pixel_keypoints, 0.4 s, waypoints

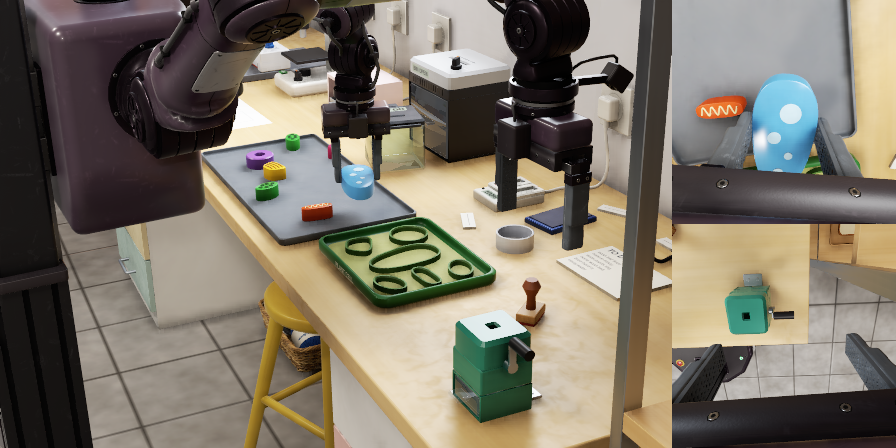R 216 -7 1139, 4 92 39, 42 34 -84, 110. L 36 -86 1815, 4 92 40, 100 -7 7, 54. Base. Camera 713, -4 -92 -39

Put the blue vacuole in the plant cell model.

R704328500666460500737521500 L539344454560453447523447463 B500500500
